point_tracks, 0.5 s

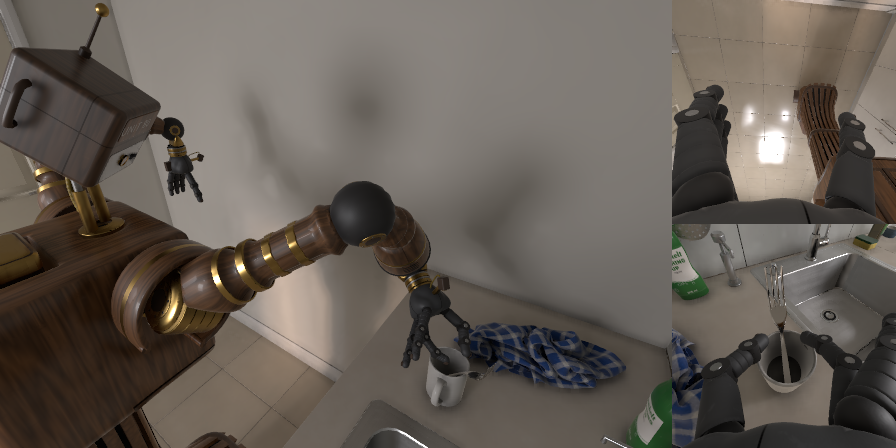R 241 262 658, 30 77 -56, -92 9 -38, 36, tips 0 -27 145, 23 102 129, 0 27 146, -23 103 129. L -546 -111 1188, 2 89 45, 81 25 -53, 126, tips 0 76 145, 23 -74 147, 0 -74 147, -23 -74 147. Camera 1569, -2 -89 -45
0: (425.9, 298.1, 0.725)
1: (463.6, 347.8, 0.669)
2: (442.0, 354.5, 0.648)
3: (0.000, -0.027, 0.145)
4: (0.023, 0.102, 0.129)
5: (0.000, 0.027, 0.146)
6: (-0.023, 0.103, 0.129)
10: (179.1, 161.1, 1.134)
11: (198.4, 197.0, 1.149)
12: (176.1, 189.1, 1.227)
13: (0.000, 0.076, 0.145)
14: (0.023, -0.074, 0.147)
15: (0.000, -0.074, 0.147)
16: (-0.023, -0.074, 0.147)

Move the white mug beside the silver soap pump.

0: (425.7, 276.1, 0.743)
1: (462.5, 324.8, 0.692)
2: (428.8, 331.2, 0.670)
3: (0.000, -0.044, 0.145)
4: (0.023, 0.103, 0.129)
5: (0.000, 0.043, 0.146)
10: (179.0, 161.1, 1.134)
11: (198.4, 197.0, 1.149)
12: (176.1, 189.1, 1.227)
